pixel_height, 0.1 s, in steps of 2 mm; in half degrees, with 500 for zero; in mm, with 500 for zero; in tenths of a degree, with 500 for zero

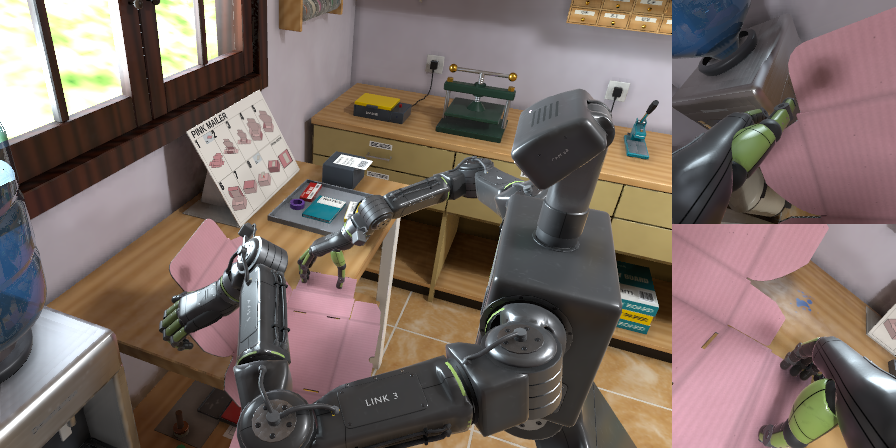R 6 805 1066, -6 99 -13, -98 -3 21, 70, tips 15 3 124, 21 89 126, 4 88 125, -12 90 122, -27 91 109. L -206 692 745, -4 98 19, 98 1 18, 0, tips 65 -95 80, 23 -80 104, 5 -84 111, -13 -78 106, -31 -69 91. Base. Camera 1644, 3 52 86, 100 -5 0

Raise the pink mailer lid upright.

R322283414500500499499t499501500i500500500m501502501r500500500l500502499 L215328483500502499501t500500500i500499500m500501501r500499500 B500500500
